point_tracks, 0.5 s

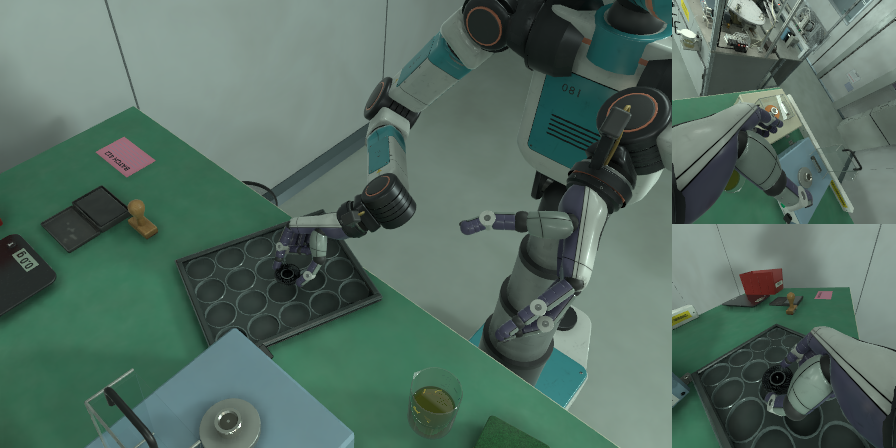R -85 82 1047, -44 88 16, -78 -47 42, 22, tips 15 15 122, 15 71 123, 7 32 70, -8 29 64, -17 31 56. L 159 56 609, -94 30 17, -25 -93 28, 93, tips 15 10 122, 21 -103 119, 4 -105 123, -13 -106 119, -28 -101 98. Camera 866, -1 -69 -73
0: (316.5, 209.1, 1.028)
1: (295.6, 275.1, 1.039)
2: (278.2, 263.4, 1.056)
3: (0.015, 0.015, 0.122)
4: (0.015, 0.071, 0.123)
5: (0.007, 0.032, 0.070)
6: (-0.008, 0.029, 0.064)
7: (-0.017, 0.031, 0.056)
10: (608.0, 242.7, 0.588)
11: (472.3, 226.2, 0.624)
12: (507.7, 331.0, 0.593)
13: (0.015, 0.010, 0.122)
14: (0.021, -0.103, 0.119)
15: (0.004, -0.105, 0.123)
16: (-0.013, -0.106, 0.119)
17: (-0.028, -0.101, 0.098)

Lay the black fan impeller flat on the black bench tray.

0: (309.6, 218.6, 1.034)
1: (285.6, 281.9, 1.047)
2: (274.8, 274.4, 1.059)
3: (0.016, 0.023, 0.121)
4: (0.016, 0.062, 0.122)
6: (-0.008, 0.029, 0.063)
7: (-0.017, 0.031, 0.057)
10: (607.9, 242.6, 0.589)
11: (472.3, 226.2, 0.625)
12: (507.7, 331.0, 0.593)
